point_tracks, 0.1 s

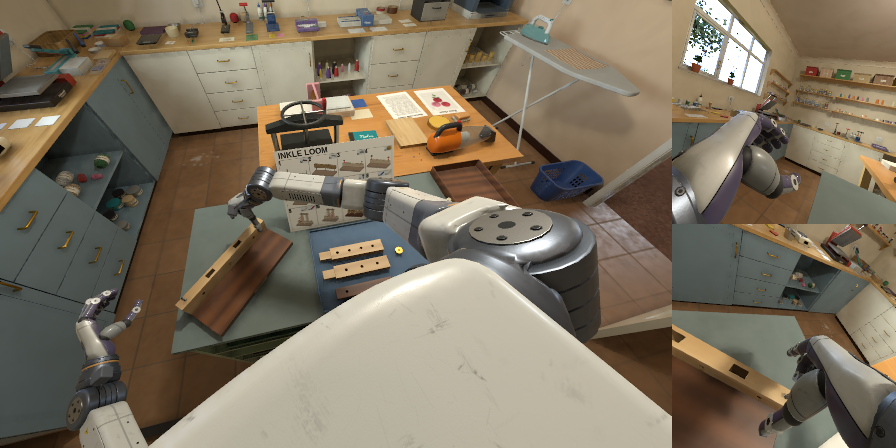R -305 -5 769, -7 68 73, -88 -38 27, 72, tips 15 -12 123, 15 106 124, 6 43 75, -10 40 68, -21 39 60. L -553 197 596, 12 -60 79, 79 54 29, 46, tips 15 -16 124, 20 -77 125, 4 -77 125, -13 -78 121, -28 -80 109. Base. Camera 1610, 0 -56 -83
0: (235.6, 194.1, 0.681)
1: (255.2, 226.8, 0.756)
2: (234.1, 216.5, 0.781)
3: (0.015, -0.012, 0.123)
4: (0.015, 0.106, 0.124)
5: (0.006, 0.043, 0.075)
6: (-0.010, 0.040, 0.068)
7: (-0.021, 0.039, 0.060)
10: (77.3, 345.4, 0.502)
11: (136.9, 303.8, 0.606)
12: (110.1, 292.6, 0.586)
13: (0.015, -0.016, 0.124)
14: (0.020, -0.077, 0.125)
15: (0.004, -0.077, 0.125)
16: (-0.013, -0.078, 0.121)
17: (-0.028, -0.080, 0.109)
base: (0.000, 0.000, 0.000)

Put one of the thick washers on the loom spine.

0: (237.1, 195.3, 0.680)
1: (255.4, 227.3, 0.756)
2: (236.5, 218.2, 0.778)
3: (0.015, 0.000, 0.124)
4: (0.015, 0.098, 0.126)
5: (0.006, 0.043, 0.074)
6: (-0.010, 0.040, 0.066)
10: (77.3, 345.5, 0.502)
11: (136.9, 303.9, 0.606)
12: (110.0, 292.6, 0.586)
15: (0.004, -0.078, 0.125)
16: (-0.013, -0.077, 0.121)
17: (-0.028, -0.080, 0.110)
